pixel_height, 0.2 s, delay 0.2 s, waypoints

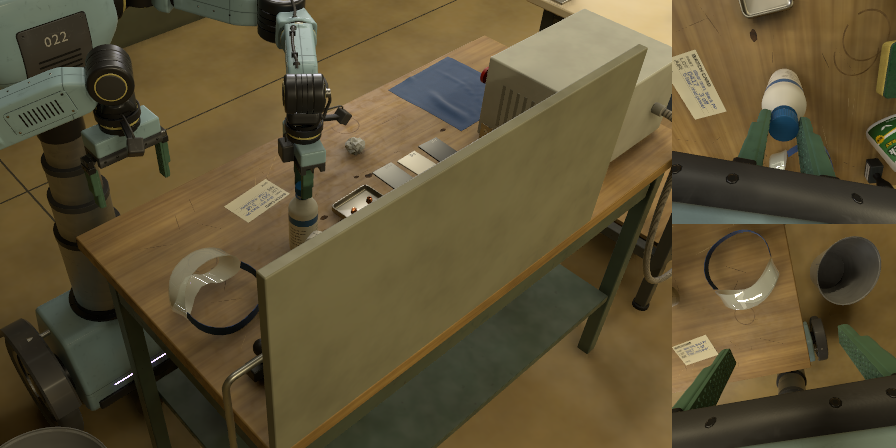R -321 821 969, 0 100 0, -75 0 -66, 110. L -45 945 1115, -2 100 -1, 34 0 -94, 28. Camera 1108, 1 68 73, 100 -2 0

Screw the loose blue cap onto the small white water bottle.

R132183286 L303188154500501499472
